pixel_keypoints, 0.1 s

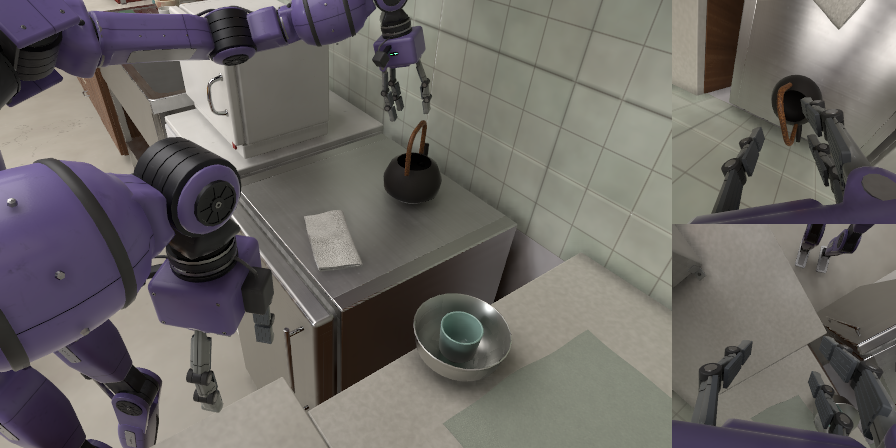R -126 161 559, 0 78 62, 21 -61 76, 88. L 172 -273 1101, 26 79 56, -89 -4 46, 60. Camera 728, 0 -78 -63

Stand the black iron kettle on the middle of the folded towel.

R376598500 L567246509561323509593319507
